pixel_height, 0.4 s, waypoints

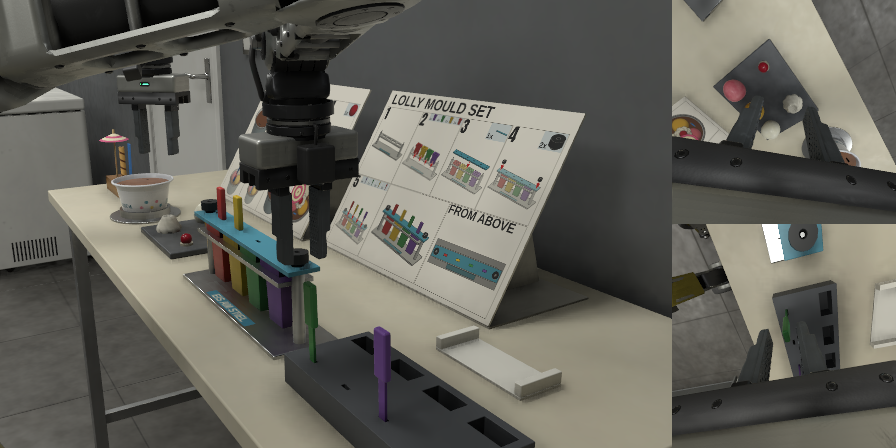R -37 220 677, 0 100 1, 86 -1 51, 28. L -304 192 1160, 1 100 0, -94 1 33, 46. Base. Camera 374, 0 27 96, 100 1 0

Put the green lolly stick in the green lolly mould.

R306256151499500500500 L158146182500500500500 B500500500
